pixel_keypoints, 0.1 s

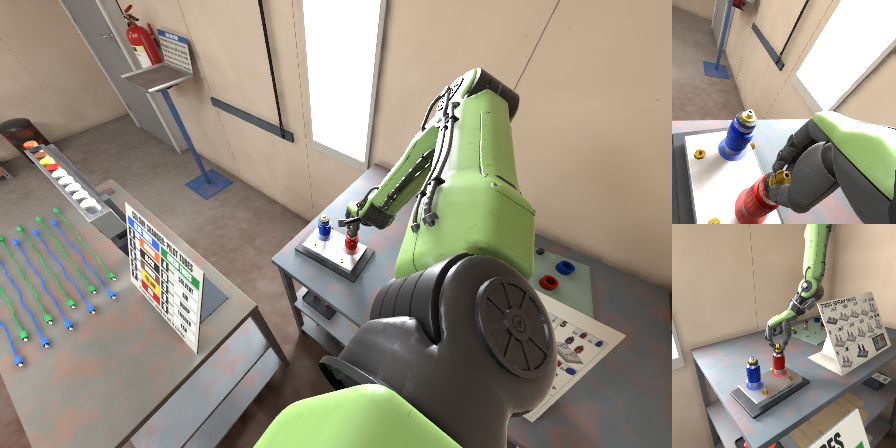R 51 14 829, -8 63 77, -15 -77 62, 13, tips 15 31 124, 23 58 126, 6 60 125, -10 43 56. Base. Head -52 50. Camera 1630, 0 -64 -77

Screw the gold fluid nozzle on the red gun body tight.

R521466500516509504515502495t500508498i499496499m500497499r500499500 B500500500
